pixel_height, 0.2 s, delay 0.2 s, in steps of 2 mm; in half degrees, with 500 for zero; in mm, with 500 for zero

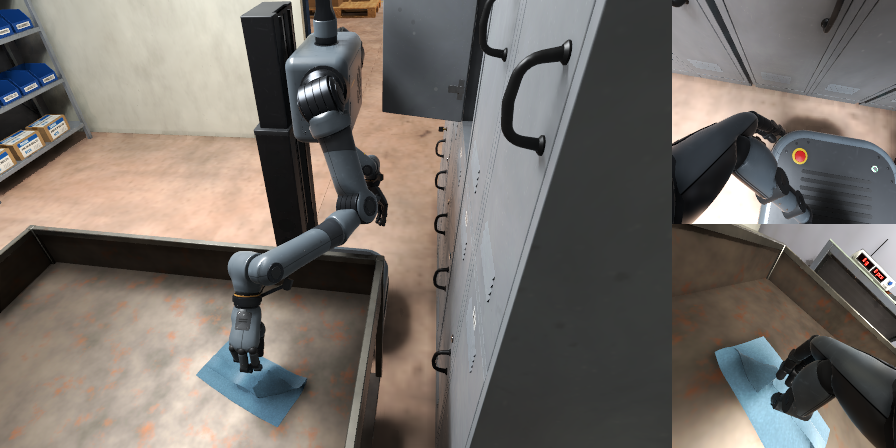R -232 840 577, 1 100 1, -14 1 -99, 19, tips 17 29 124, 25 65 125, 6 64 125, -13 40 67. L 91 1059 1383, -43 69 -58, -71 -65 -25, 96, tips 17 13 122, 29 -106 123, 6 -107 125, -18 -107 121. Camera 1501, -4 62 79, 100 6 0

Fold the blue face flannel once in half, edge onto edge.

R263360323497468500498t500501500i500498500m500499500r500500499 L371217221
